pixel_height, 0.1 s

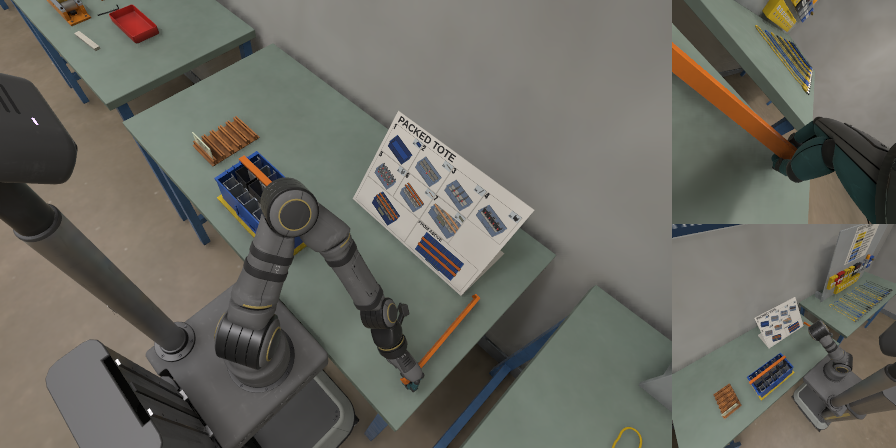R 170 1009 198, 0 99 -12, 63 -9 -77, 0, tips 12 38 103, 17 44 105, 4 42 104. Base. Camera 1031, 0 85 52, 100 0 0

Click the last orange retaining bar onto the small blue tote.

R405378022t502506498i500495498m500498500 B446501501
